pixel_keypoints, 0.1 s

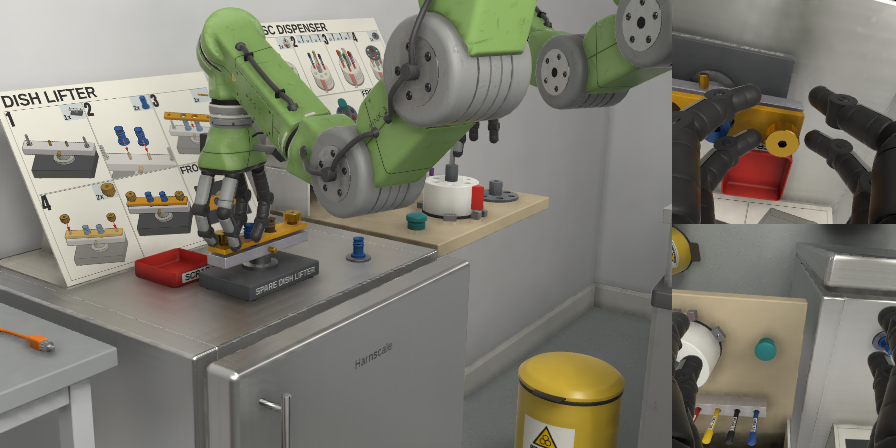R 214 -136 1438, -1 96 27, -53 22 -82, 126, tips 18 -74 147, 18 74 147, -18 74 147, -18 -74 147. L -137 14 1188, -1 97 26, -47 23 -86, 32, tips 18 24 146, 18 -24 146, -18 -25 147, -18 24 146. Base. Camera 422, 1 -96 -27

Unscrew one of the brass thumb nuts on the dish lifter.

R632265500646366500610385500 L395384498381521500412508497t500500500i500500500m500500500r500500500 B500500500
